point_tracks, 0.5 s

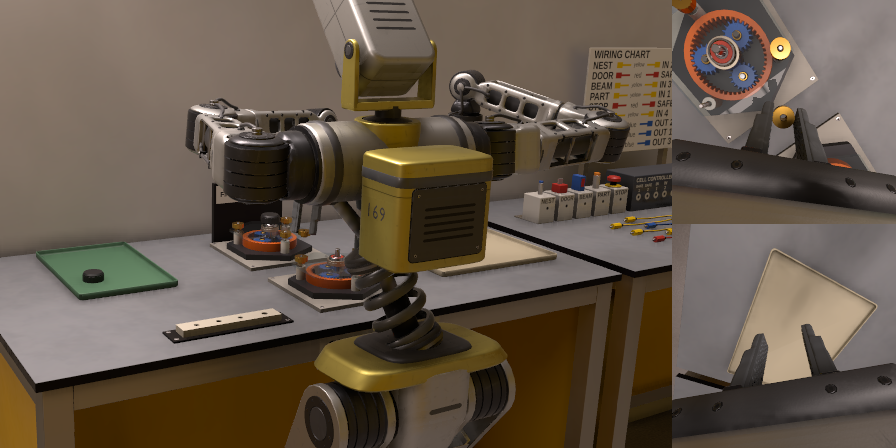R 258 -78 1899, -4 97 25, -94 -12 33, 40. L -62 8 1802, -13 99 -7, -96 -11 25, 24. Base. Camera 1409, 4 -97 -25
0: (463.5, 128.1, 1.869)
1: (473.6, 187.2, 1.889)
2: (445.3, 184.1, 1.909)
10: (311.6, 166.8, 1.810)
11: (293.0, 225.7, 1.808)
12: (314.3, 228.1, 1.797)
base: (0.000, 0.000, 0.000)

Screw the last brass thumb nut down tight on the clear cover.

0: (463.5, 128.1, 1.869)
1: (473.6, 187.1, 1.889)
2: (445.3, 184.1, 1.909)
10: (344.2, 169.3, 1.799)
11: (338.2, 230.1, 1.789)
12: (348.4, 230.3, 1.791)
